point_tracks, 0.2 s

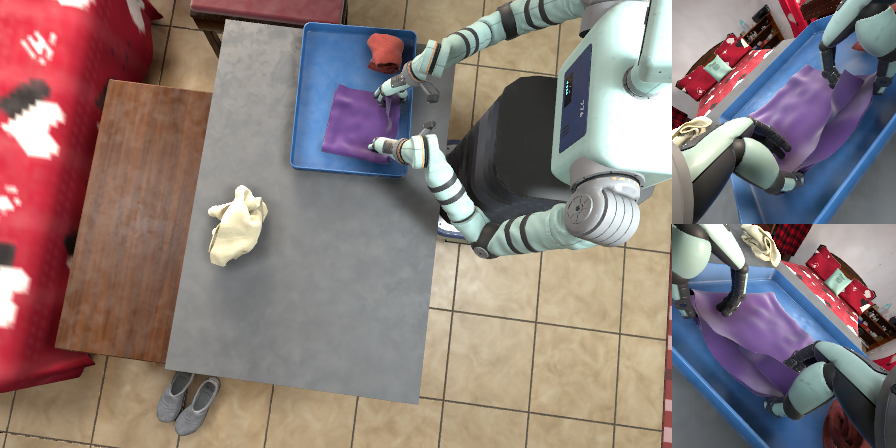R 154 -338 1257, 8 25 96, -100 2 8, 31, tips 13 18 104, 18 61 106, 3 61 105. L 138 -205 1240, 12 1 99, 96 26 -12, 30, tips 12 -18 105, 17 -61 105, 3 -61 105. Base. Camera 2034, 0 -12 -99
0: (392.2, 77.6, 1.141)
1: (399.6, 101.4, 1.255)
2: (381.3, 102.1, 1.259)
3: (0.013, 0.018, 0.104)
4: (0.018, 0.061, 0.106)
5: (0.003, 0.061, 0.105)
10: (384.6, 140.2, 1.121)
11: (394.0, 150.7, 1.237)
12: (376.2, 146.2, 1.243)
13: (0.012, -0.018, 0.105)
14: (0.017, -0.061, 0.105)
15: (0.003, -0.061, 0.105)
base: (0.000, 0.000, 0.000)

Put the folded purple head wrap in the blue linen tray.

0: (388.7, 77.0, 1.143)
1: (401.5, 101.0, 1.252)
2: (383.1, 102.8, 1.261)
3: (0.013, 0.017, 0.104)
5: (0.003, 0.061, 0.106)
10: (380.9, 140.3, 1.123)
11: (395.7, 150.8, 1.234)
12: (377.9, 146.8, 1.245)
14: (0.017, -0.062, 0.105)
